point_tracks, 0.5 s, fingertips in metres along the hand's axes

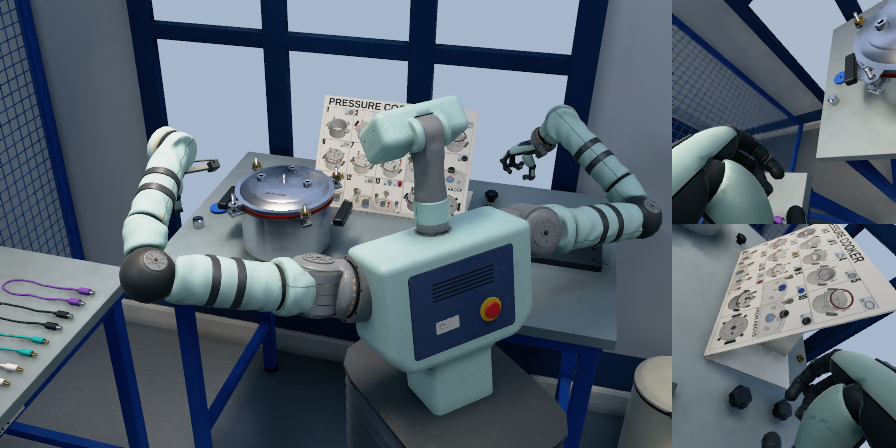R 459 -119 1971, 2 85 53, -69 -37 62, 20, tips 13 17 91, 14 62 92, 6 36 62. L -337 -36 1618, 1 85 53, 47 46 -75, 18, tips 14 -18 91, 14 -60 92, 5 -37 63. Base. Camera 1924, -1 -85 -52
0: (521.2, 133.0, 1.907)
1: (522.8, 178.8, 1.958)
2: (509.8, 173.6, 1.983)
3 thumb: (0.013, 0.017, 0.091)
4 index: (0.014, 0.062, 0.092)
5 middle: (0.006, 0.036, 0.062)
10: (165.7, 154.1, 1.555)
11: (175.9, 209.9, 1.604)
12: (170.2, 201.9, 1.632)
13 thumb: (0.014, -0.018, 0.091)
14 index: (0.014, -0.060, 0.092)
15 middle: (0.005, -0.037, 0.063)
base: (0.000, 0.000, 0.000)

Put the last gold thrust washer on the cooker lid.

0: (522.1, 133.5, 1.917)
1: (523.6, 179.2, 1.967)
2: (510.5, 174.1, 1.992)
10: (169.0, 151.7, 1.562)
11: (178.7, 207.5, 1.610)
12: (173.0, 199.6, 1.639)
13 thumb: (0.013, -0.018, 0.091)
15 middle: (0.005, -0.036, 0.062)
base: (0.054, -0.051, 0.000)
